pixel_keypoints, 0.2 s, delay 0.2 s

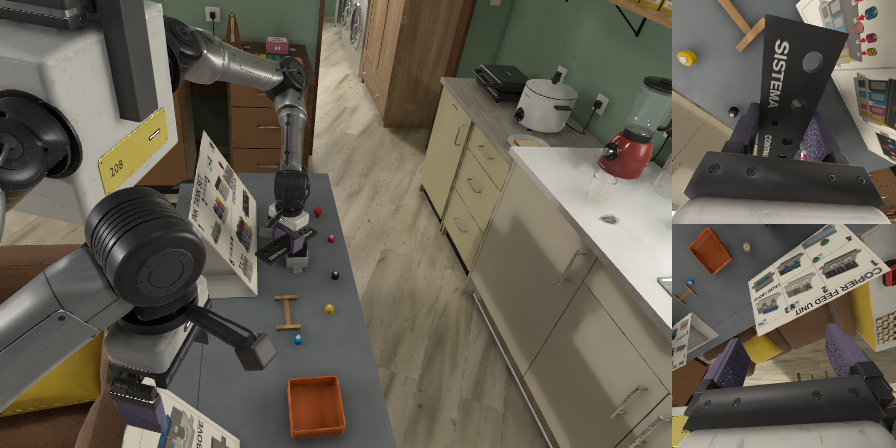R -169 152 475, -10 78 62, -19 60 -78, 94. L -128 44 1216, -11 78 62, -77 -46 45, 56. Base. Camera 1791, 10 -78 -62

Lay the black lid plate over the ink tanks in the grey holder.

R320598500 L459443545445494528468499557 B500500500
